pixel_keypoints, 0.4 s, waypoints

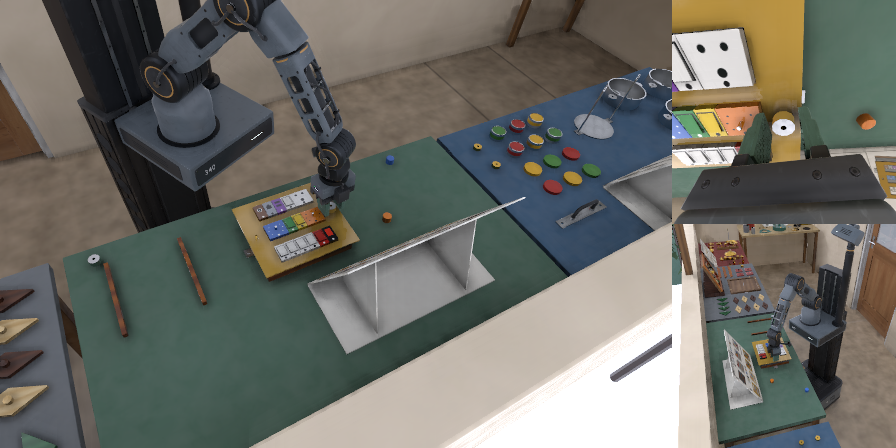R -12 -49 1124, -6 62 78, 82 -42 39, 36. Base. Camera 919, 6 -62 -78

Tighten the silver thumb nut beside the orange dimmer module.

R497419500485477499503462501
